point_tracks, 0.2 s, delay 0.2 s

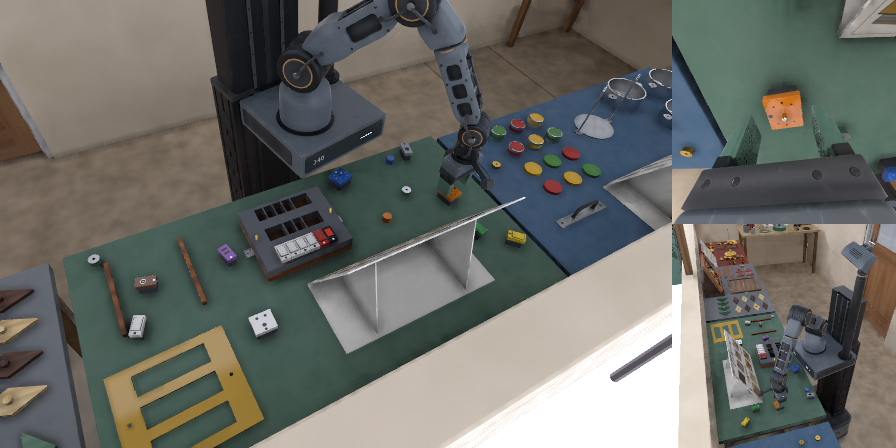R 319 -110 1217, -7 62 78, -79 44 -42, 64. Base. Camera 919, 6 -62 -78
0: (465.1, 149.8, 1.123)
1: (462.5, 176.6, 1.234)
2: (441.5, 189.1, 1.199)
base: (0.000, 0.000, 0.000)

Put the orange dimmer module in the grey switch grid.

0: (462.4, 155.7, 1.140)
1: (460.1, 181.6, 1.251)
2: (439.4, 194.1, 1.216)
